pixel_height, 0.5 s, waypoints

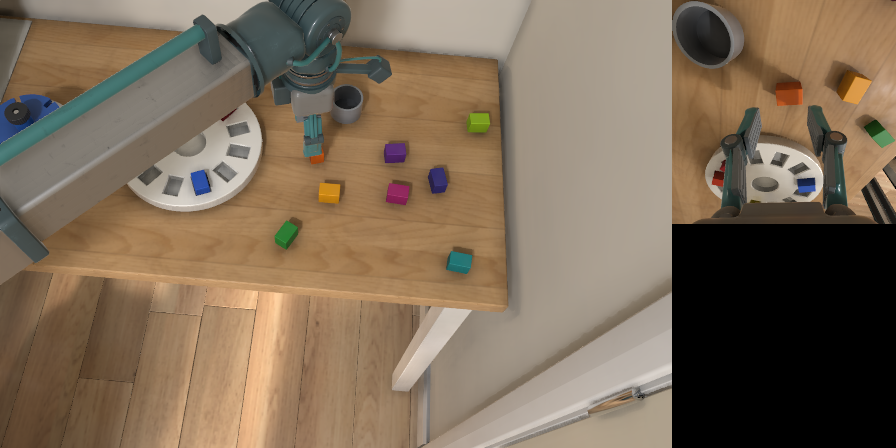R -12 741 500, -1 100 0, 22 1 -98, 48. Base. Camera 801, 3 90 43, 100 -4 0

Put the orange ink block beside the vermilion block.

R314137048499497500500 B500500500
